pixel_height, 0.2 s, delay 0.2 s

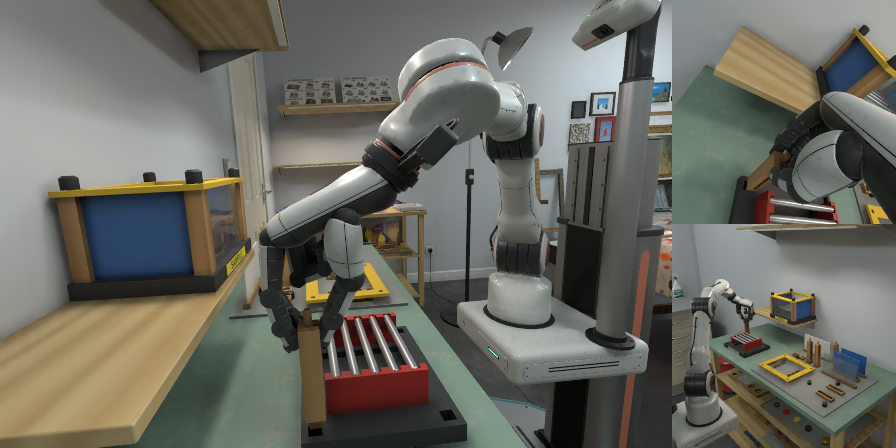R -39 186 355, -7 100 -1, -98 -7 20, 4, tips 22 54 175, 35 84 179, 8 74 175, -15 61 79, -31 60 72. Base. Camera 342, -1 18 98, 100 5 0

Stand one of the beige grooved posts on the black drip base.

R308328155495498499496t502523492i496481493m500499500r500500500l501499500
